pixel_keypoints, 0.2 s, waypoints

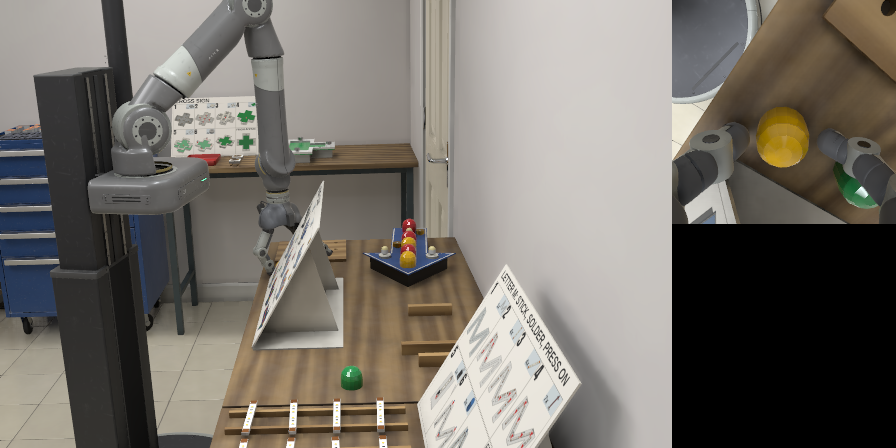R -141 107 2063, 6 96 29, 83 -21 52, 52, tips 0 -39 176, 30 125 157, 0 36 178, -30 125 157. Base. Camera 700, -3 -96 -28

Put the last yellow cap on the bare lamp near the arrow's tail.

R443494500438562502455555498t500511500i500500500m500489500r500500500 B501500500
